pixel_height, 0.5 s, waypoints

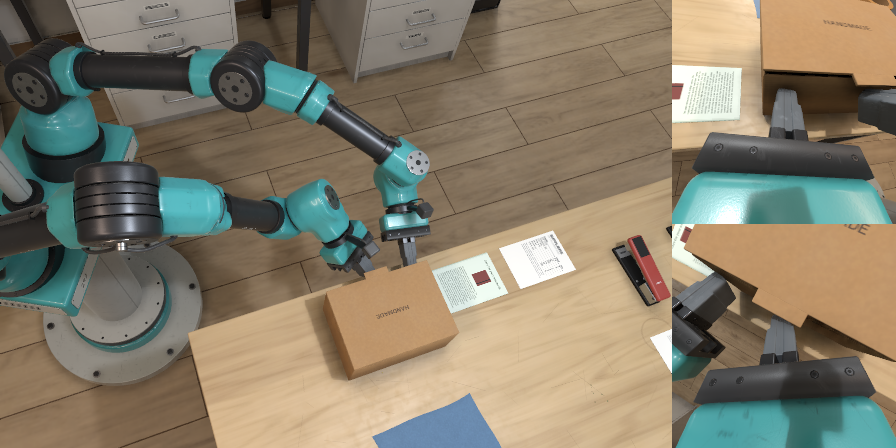R 149 1054 429, 59 70 -40, -55 -1 -83, 0. L 245 1068 458, 17 34 -92, -98 -1 -18, 0. Camera 1137, 7 89 45, 100 -8 0

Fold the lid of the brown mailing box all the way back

R371263144500500500501 L409261069500500500501
